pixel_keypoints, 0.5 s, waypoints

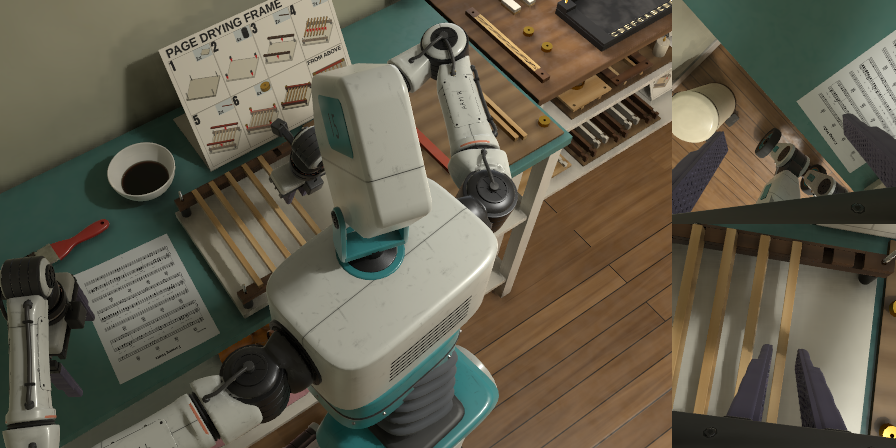R -87 -65 1638, -18 28 94, 83 -48 30, 26. L -437 219 1328, 2 54 84, -2 -84 55, 128. Base. Camera 1438, -2 -55 -84

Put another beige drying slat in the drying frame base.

R511380495495422495510410494 L223644500 B500500500
